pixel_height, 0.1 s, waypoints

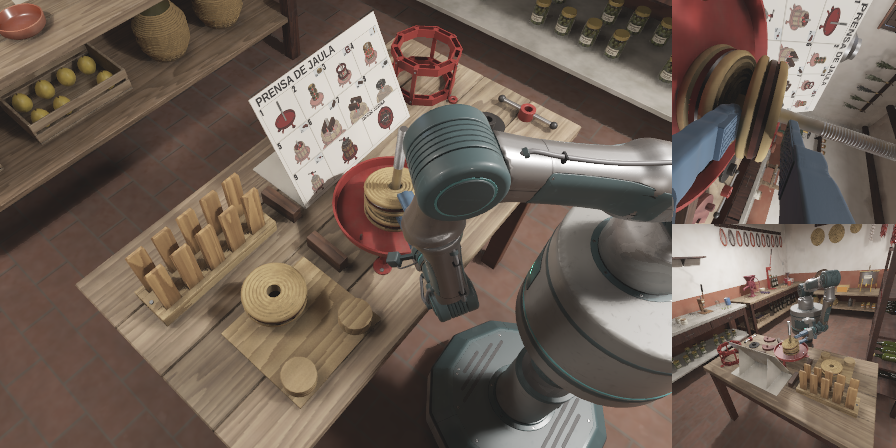R 142 864 637, -24 13 96, -3 -99 13, 45. Base. Camera 1029, 0 83 55, 100 1 0

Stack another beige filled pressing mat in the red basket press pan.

R407202166496500499498 B500500500
